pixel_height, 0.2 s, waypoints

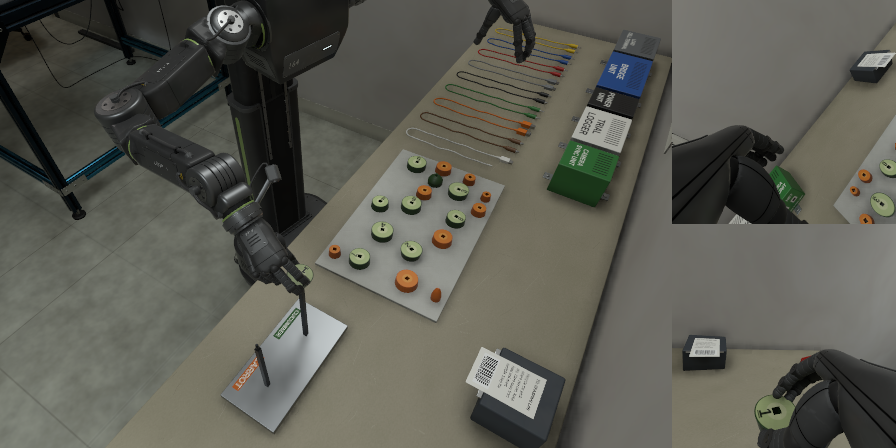R -61 617 440, 50 87 -1, 29 -18 -94, 32, tips 13 13 104, 20 56 105, 4 60 106, -9 36 47, -18 35 43. L 328 457 882, 0 100 0, -71 0 70, 81, tips 13 10 103, 18 -89 104, 3 -90 105, -11 -90 102, -24 -88 86. Base. Camera 828, 0 75 67, 100 0 0

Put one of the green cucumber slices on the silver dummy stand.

R298277206498496491485t501517496i499494498m500488496r500499500l501499501 L498048371500500500500 B500500500
